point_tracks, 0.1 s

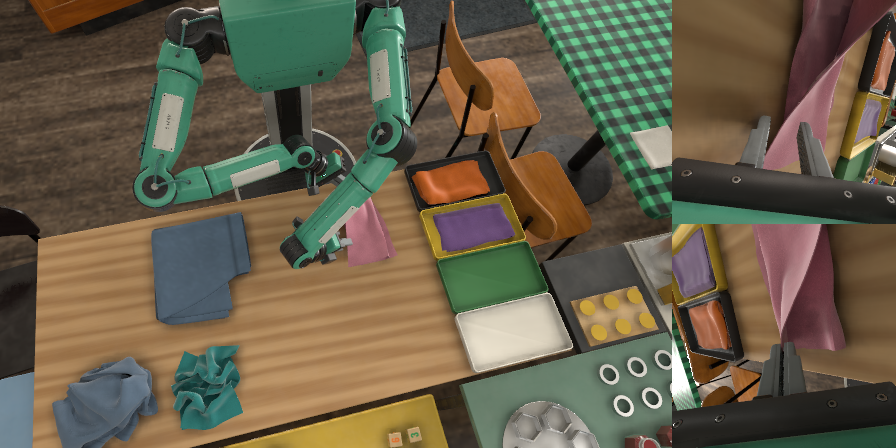R 28 -116 1366, 61 37 70, -78 42 46, 2. L 23 62 1360, 60 -5 80, 71 -43 -55, 30. Base. Camera 1293, 3 -41 -91
0: (318.8, 165.8, 1.283)
1: (347.2, 182.6, 1.361)
2: (341.4, 185.9, 1.371)
10: (317.2, 247.5, 1.263)
11: (348.6, 240.5, 1.346)
12: (336.7, 247.3, 1.373)
base: (0.000, 0.000, 0.000)

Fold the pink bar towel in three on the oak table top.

0: (318.8, 165.7, 1.283)
1: (347.3, 182.5, 1.361)
2: (341.2, 186.0, 1.372)
10: (321.3, 246.5, 1.265)
11: (352.4, 239.5, 1.347)
12: (340.4, 246.4, 1.375)
